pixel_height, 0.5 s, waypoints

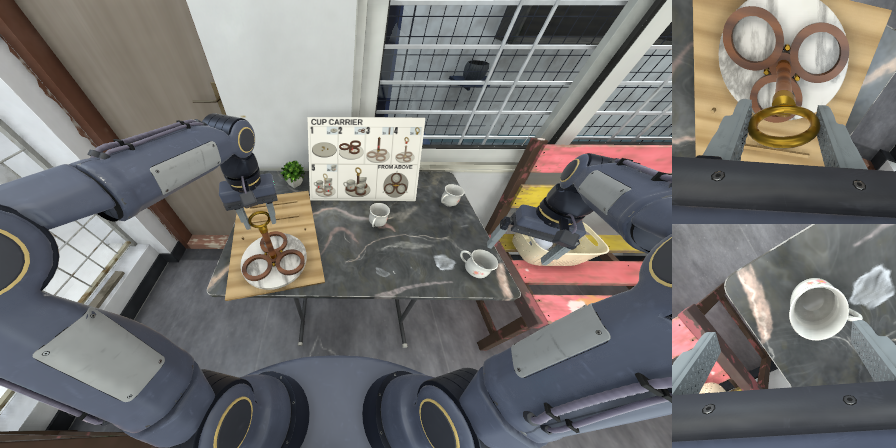R 453 460 322, 0 100 0, -91 0 41, 110. L -192 417 383, 0 100 0, -95 0 -30, 53. Base. Head 0 48. Camera 897, 0 75 67, 100 0 0

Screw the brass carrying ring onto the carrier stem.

R517250436 L259220480500623500490 B500500500 E501500
